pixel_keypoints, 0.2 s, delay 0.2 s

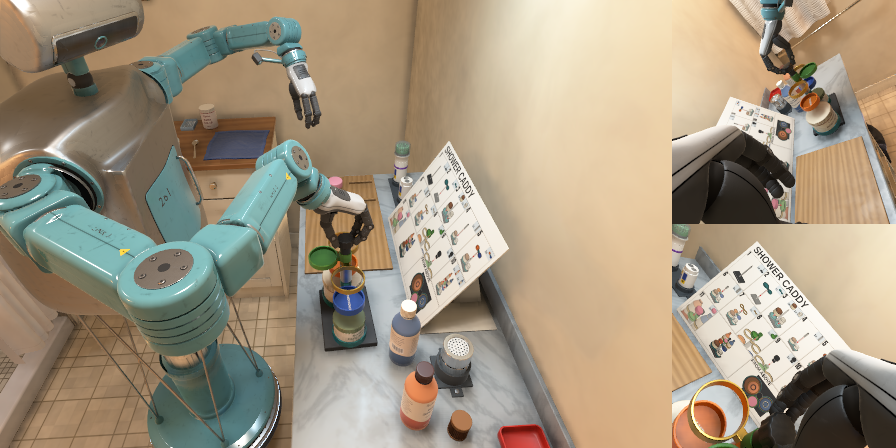R 18 27 778, 2 76 65, 96 -21 21, 24, tips 7 26 123, 22 64 125, 5 66 125. L -84 -283 1055, 2 76 65, -54 -54 65, 37, tips 15 -21 125, 21 -73 126, 4 -73 126. Base. Camera 787, -3 -76 -65

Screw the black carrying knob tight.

R508445500501521502515516498t520537485i498480492m500486495 L464276500463336502474349497t500500500i500500500m500500500 B500500500
